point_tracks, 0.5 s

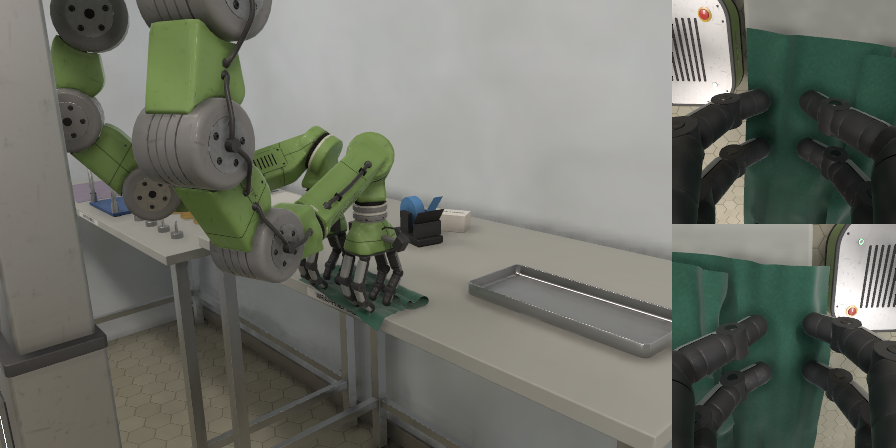R 65 134 1096, 4 96 27, -79 20 -59, 21, tips 18 -18 146, 18 20 147, -18 20 148, -18 -17 146. L -21 106 1206, 5 96 27, 79 -20 59, 18, tips 19 17 147, 18 -17 147, -18 -17 147, -18 18 147. Base. Camera 1321, -4 -96 -27
0: (369.6, 233.6, 1.063)
1: (379.7, 294.5, 1.108)
2: (362.3, 300.7, 1.083)
3: (0.018, -0.018, 0.146)
4: (0.018, 0.020, 0.147)
5: (-0.018, 0.020, 0.148)
6: (-0.018, -0.017, 0.146)
10: (321.2, 218.1, 1.174)
11: (331.8, 274.3, 1.218)
12: (316.6, 279.1, 1.195)
13: (0.019, 0.017, 0.147)
14: (0.018, -0.017, 0.147)
15: (-0.018, -0.017, 0.147)
16: (-0.018, 0.018, 0.147)
base: (0.000, 0.000, 0.000)

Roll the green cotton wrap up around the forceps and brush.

0: (373.2, 232.6, 1.068)
1: (378.7, 295.4, 1.107)
2: (364.4, 299.4, 1.086)
3: (0.018, -0.019, 0.147)
4: (0.018, 0.012, 0.145)
5: (-0.018, 0.016, 0.146)
6: (-0.018, -0.018, 0.147)
10: (324.5, 218.6, 1.180)
11: (332.6, 275.7, 1.219)
12: (316.9, 279.6, 1.196)
13: (0.019, 0.017, 0.146)
14: (0.018, -0.018, 0.147)
15: (-0.018, -0.017, 0.146)
